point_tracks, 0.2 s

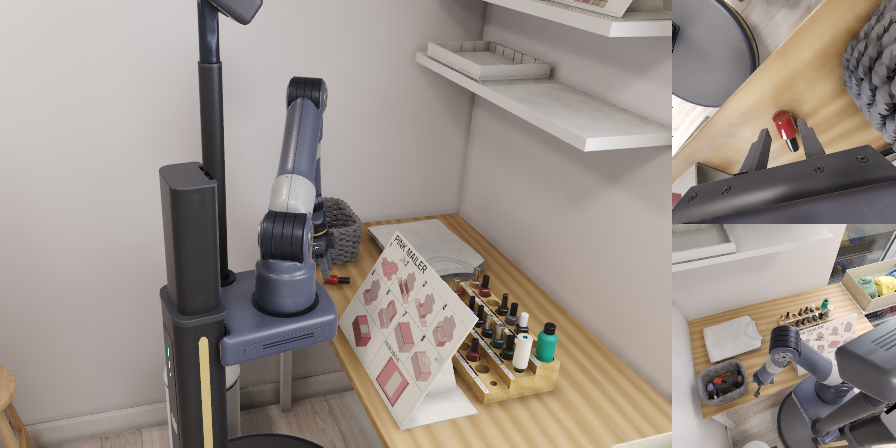R -26 137 1979, 22 89 40, 12 -43 89, 40. Base. Camera 1034, 4 -90 -44
0: (316.6, 233.6, 1.931)
1: (324.8, 274.6, 1.953)
2: (327.4, 264.6, 2.006)
base: (0.000, 0.000, 0.000)

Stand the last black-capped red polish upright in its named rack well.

0: (318.5, 229.8, 1.926)
1: (325.2, 271.2, 1.947)
2: (327.8, 261.3, 2.001)
